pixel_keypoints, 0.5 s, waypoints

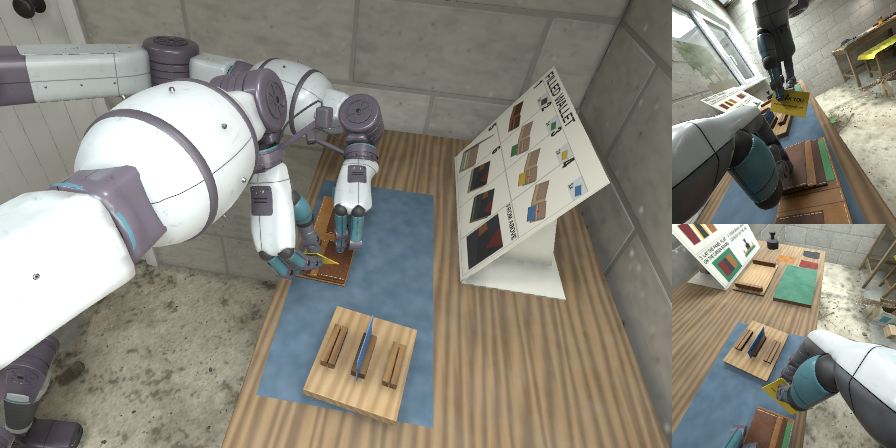R -38 48 702, 39 47 79, -23 88 -41, 0, tips 21 51 153, 27 66 154, 5 66 154. L 14 48 839, -9 92 38, -4 -39 92, 0, tips 30 -54 100, 28 -49 149, 8 -54 94. Base. Camera 632, 5 -74 -67

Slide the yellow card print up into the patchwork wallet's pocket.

R423487540473524525466544531t504525490i502484493m501492496 L513448501t500499500i500502499m500500500 B500500500
